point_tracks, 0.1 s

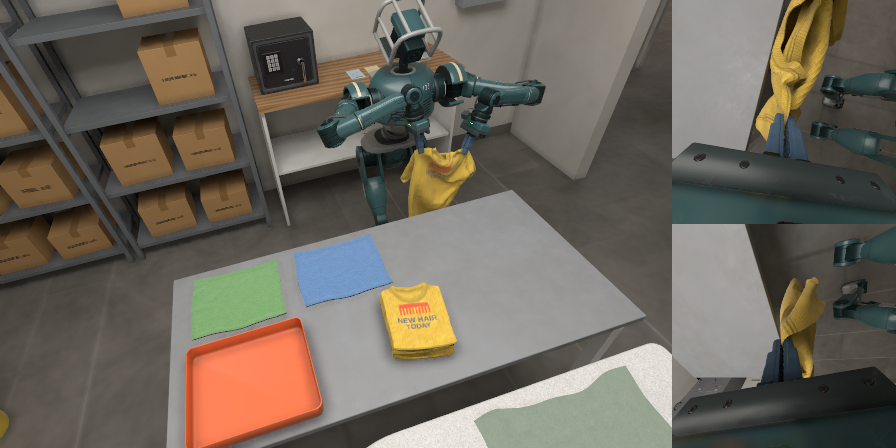R 312 -275 1415, 27 80 53, -25 -48 84, 3. L 495 -282 1477, -29 84 46, -30 -53 79, 4. Base. Camera 1818, -9 -73 -68
0: (414.3, 117.9, 1.351)
1: (420.7, 149.7, 1.406)
2: (418.0, 147.8, 1.425)
10: (477.2, 120.0, 1.423)
11: (461.3, 148.8, 1.487)
12: (464.8, 151.2, 1.468)
base: (0.000, 0.000, 0.000)

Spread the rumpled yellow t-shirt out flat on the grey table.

0: (417.1, 114.9, 1.351)
1: (422.3, 147.2, 1.405)
2: (419.9, 145.6, 1.422)
10: (477.6, 125.3, 1.440)
11: (459.6, 152.9, 1.499)
12: (462.5, 155.0, 1.484)
